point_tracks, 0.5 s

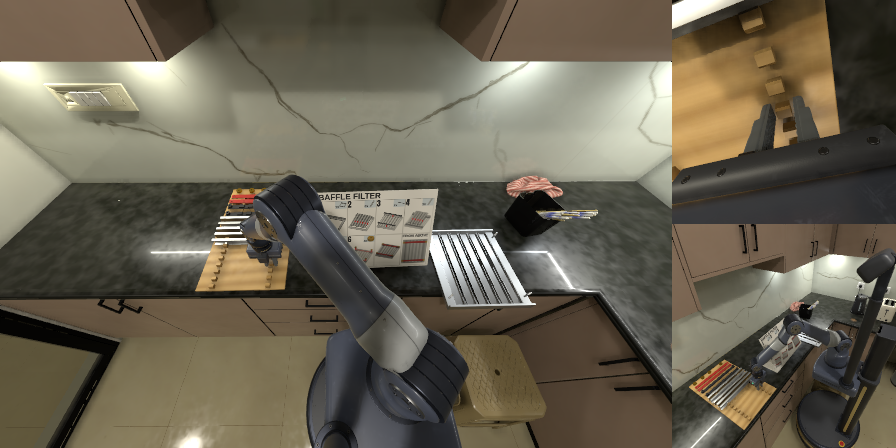R -247 149 857, 0 62 78, 100 -2 2, 24. Base. Head 0 52. Camera 786, 0 -62 -78
0: (262.4, 244.7, 0.763)
1: (264.6, 261.9, 0.857)
2: (276.1, 261.7, 0.858)
base: (0.000, 0.000, 0.000)
head: (0.000, 0.899)

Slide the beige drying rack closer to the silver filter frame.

0: (263.3, 246.6, 0.758)
1: (268.4, 263.7, 0.852)
2: (273.7, 263.5, 0.852)
head: (-0.001, 0.898)
